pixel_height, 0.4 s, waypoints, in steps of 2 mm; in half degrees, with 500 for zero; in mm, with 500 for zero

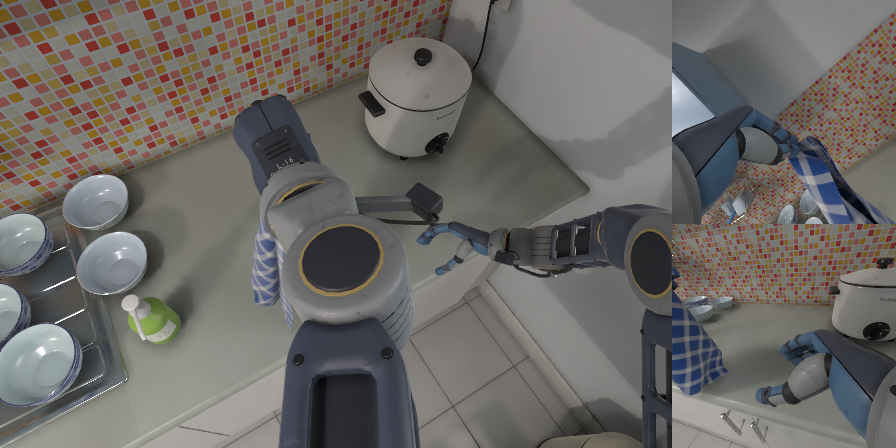R 186 760 348, -73 62 -30, -38 0 93, 57, tips 13 5 105, 18 74 105, 3 74 105, -10 75 102. L -56 327 277, -16 78 60, 44 60 -67, 0, tips 12 -34 104, 18 -43 106, 4 -39 106, -11 -38 103. Camera 1759, 0 88 48, 100 0 0

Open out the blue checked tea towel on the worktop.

R441269496500508500501t500500500i500500500m500500500r500500500 L302146717503449503500t507461474i498524486m501513492r500500500
